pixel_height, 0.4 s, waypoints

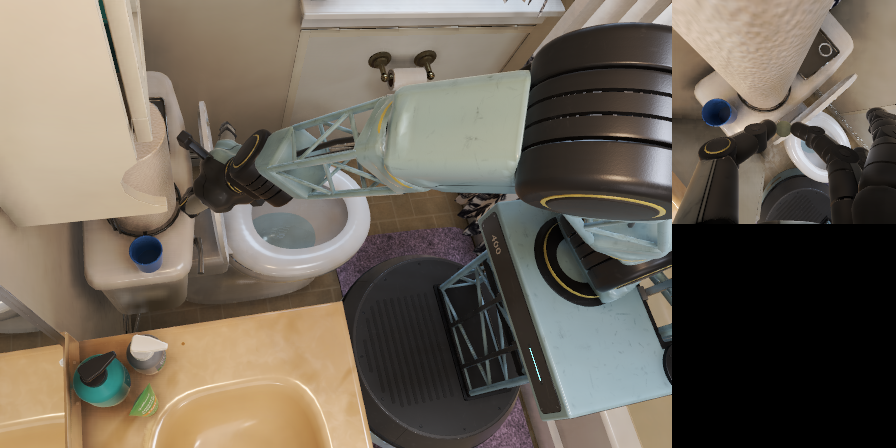R -62 901 456, -38 87 32, 51 -9 85, 18, tips 0 -22 176, 30 111 167, 0 19 178, -30 111 168. Camera 1017, 18 90 40, 98 -20 0

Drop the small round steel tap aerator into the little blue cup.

R173223076501523512486t500504498i500500500m500494498
